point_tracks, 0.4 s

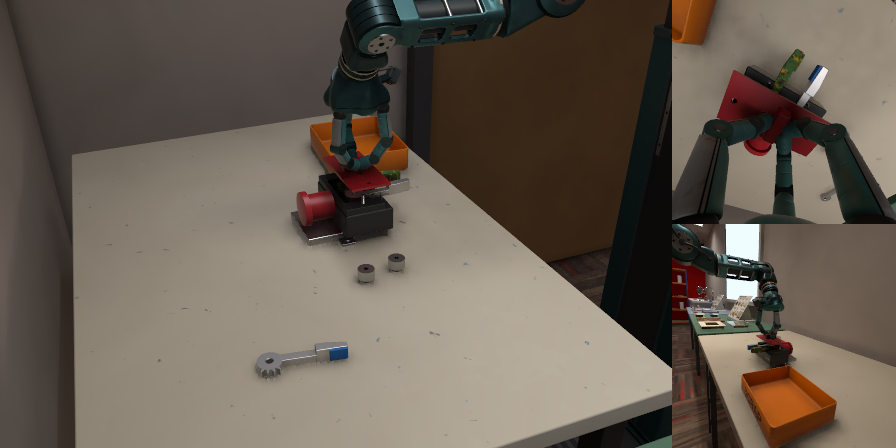R 35 -96 1040, 3 87 49, 33 45 -83, 8, tips 0 -23 151, 6 3 146, -6 3 146. Base. Camera 535, -3 -87 -49
0: (355.5, 88.4, 0.982)
1: (353.8, 159.1, 1.052)
2: (360.1, 165.7, 1.029)
3: (0.000, -0.023, 0.151)
4: (0.006, 0.003, 0.146)
5: (-0.006, 0.003, 0.146)
base: (0.000, 0.000, 0.000)

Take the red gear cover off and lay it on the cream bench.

0: (406.9, 74.3, 0.997)
1: (398.7, 142.2, 1.077)
2: (412.6, 153.8, 1.034)
3: (0.000, 0.020, 0.118)
4: (-0.020, -0.019, 0.117)
5: (0.020, -0.018, 0.117)
